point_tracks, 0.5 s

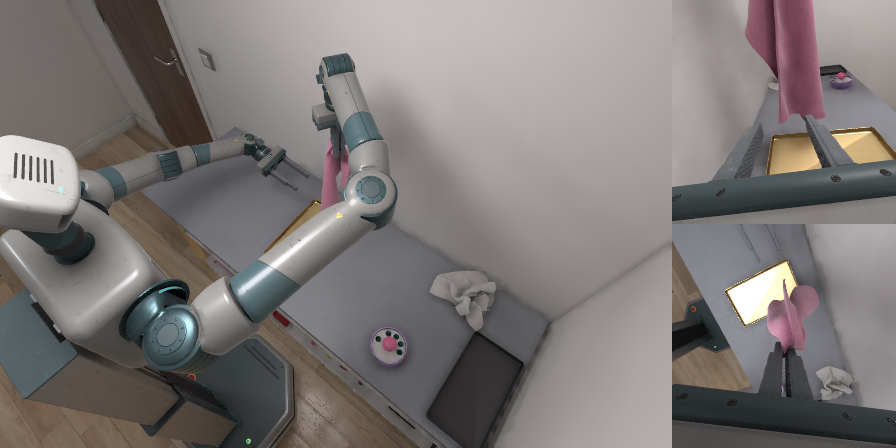R 8 -211 1045, 2 56 83, 94 -30 18, 6. L -141 -170 1410, 82 58 -6, -53 70 -47, 67. Base. Camera 1283, -1 -56 -83
0: (337.2, 118.2, 0.946)
1: (333.7, 152.2, 1.043)
2: (341.9, 149.9, 1.048)
10: (275.0, 162.8, 1.417)
11: (293.0, 187.1, 1.390)
12: (305.7, 173.0, 1.430)
base: (0.000, 0.000, 0.000)

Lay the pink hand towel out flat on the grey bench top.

0: (337.1, 118.2, 0.945)
1: (333.8, 152.2, 1.042)
2: (341.7, 150.0, 1.047)
10: (283.8, 165.8, 1.433)
11: (299.8, 190.5, 1.399)
12: (313.3, 177.4, 1.437)
